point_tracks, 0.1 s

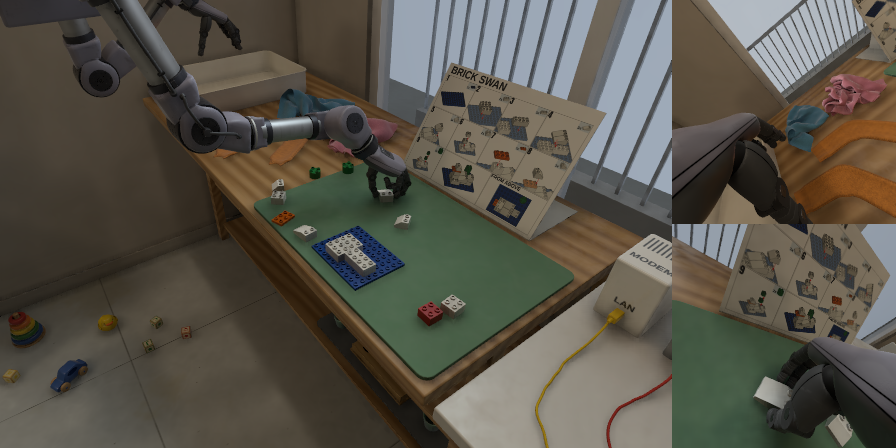R 125 -80 1114, 1 80 60, 99 -7 9, 35, tips 15 21 124, 23 72 126, 5 71 125, -11 40 66, -27 38 59. L -344 -519 1321, 1 80 60, -82 35 -46, 96, tips 15 12 123, 26 -105 124, 5 -106 125, -16 -106 122, -40 -102 103. Base. Camera 631, -1 -80 -60
0: (388.4, 147.6, 1.043)
1: (374.4, 191.8, 1.112)
2: (396.2, 190.3, 1.116)
3: (0.015, 0.021, 0.124)
4: (0.023, 0.072, 0.126)
5: (0.005, 0.071, 0.125)
6: (-0.011, 0.040, 0.066)
7: (-0.027, 0.038, 0.059)
10: (211.6, 3.0, 1.249)
11: (200.0, 50.9, 1.294)
12: (236.7, 44.2, 1.347)
13: (0.015, 0.012, 0.123)
14: (0.026, -0.105, 0.124)
15: (0.005, -0.106, 0.125)
16: (-0.016, -0.106, 0.122)
17: (-0.040, -0.102, 0.103)
base: (0.000, 0.000, 0.000)

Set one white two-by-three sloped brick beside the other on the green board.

0: (388.4, 147.6, 1.043)
1: (376.0, 191.7, 1.112)
2: (394.6, 190.4, 1.116)
3: (0.015, 0.025, 0.124)
4: (0.022, 0.066, 0.125)
5: (0.005, 0.066, 0.125)
